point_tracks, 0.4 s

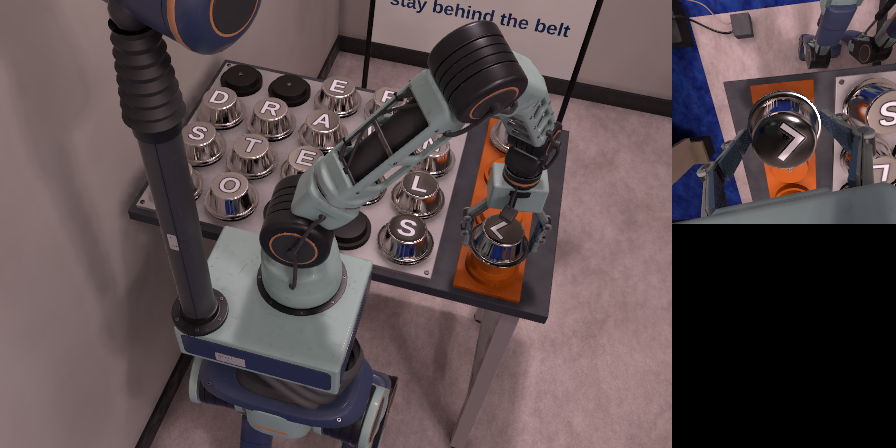R 314 34 1339, -2 64 77, -99 -11 6, 115. Base. Camera 1127, 3 -64 -77
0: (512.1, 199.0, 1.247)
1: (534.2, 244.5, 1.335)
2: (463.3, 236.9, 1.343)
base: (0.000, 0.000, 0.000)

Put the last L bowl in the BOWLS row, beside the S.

0: (498.6, 196.0, 1.251)
1: (519.0, 239.6, 1.342)
2: (452.7, 235.3, 1.345)
